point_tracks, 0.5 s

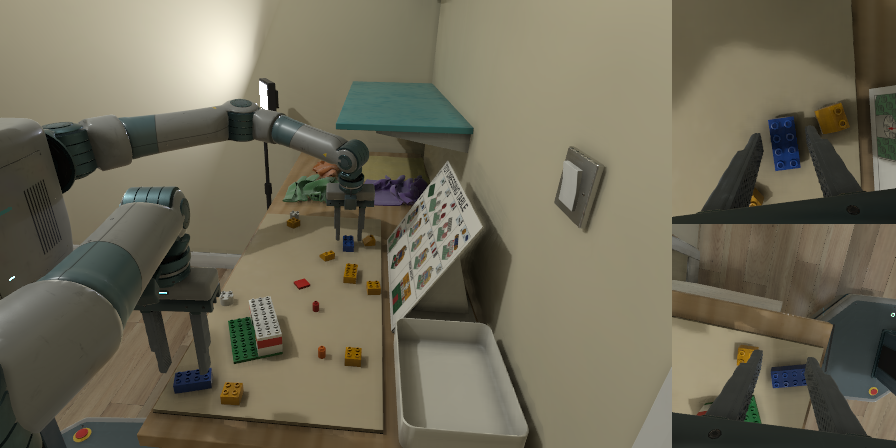R -238 219 654, -1 90 44, -100 -3 2, 52. L 37 33 1215, -1 79 61, 100 2 0, 52. Base. Camera 1384, 2 -90 -44
0: (171.6, 299.7, 0.602)
1: (206.3, 362.7, 0.654)
2: (161.2, 361.2, 0.655)
10: (349.1, 200.4, 1.142)
11: (359.9, 234.6, 1.215)
12: (335.4, 234.1, 1.215)
base: (0.000, 0.000, 0.000)

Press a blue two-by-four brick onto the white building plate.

0: (171.7, 299.3, 0.602)
1: (206.3, 362.3, 0.654)
2: (161.2, 360.8, 0.656)
10: (348.8, 193.5, 1.154)
11: (360.0, 232.2, 1.206)
12: (335.4, 231.8, 1.206)
